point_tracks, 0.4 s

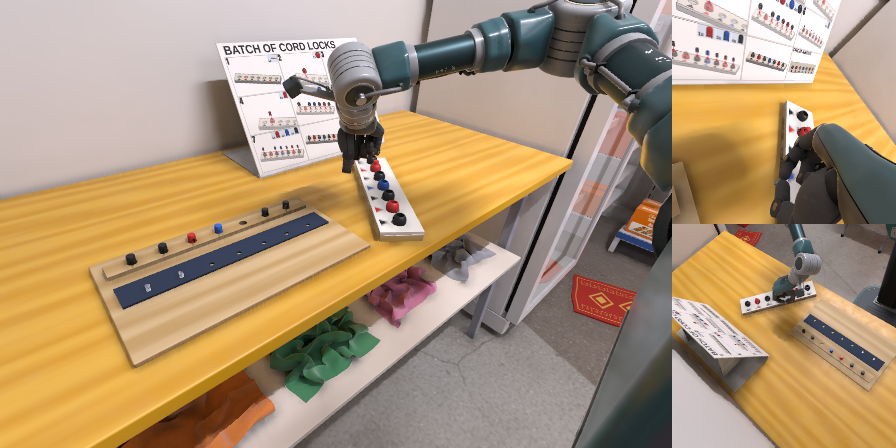R 27 -104 720, -5 84 53, 23 -51 83, 0, tips 18 37 107, 20 53 108, 6 44 70, -10 41 62, -21 39 57. Base. Camera 367, 4 -84 -53
0: (353.2, 109.0, 0.656)
1: (347.7, 172.3, 0.711)
2: (349.8, 168.3, 0.728)
3: (0.018, 0.037, 0.107)
4: (0.020, 0.053, 0.108)
5: (0.006, 0.044, 0.070)
6: (-0.010, 0.041, 0.062)
7: (-0.021, 0.039, 0.057)
base: (0.000, 0.000, 0.000)

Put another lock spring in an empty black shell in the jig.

0: (378.3, 104.8, 0.705)
1: (370.2, 164.1, 0.762)
2: (374.2, 161.1, 0.776)
3: (0.017, 0.038, 0.105)
4: (0.020, 0.051, 0.107)
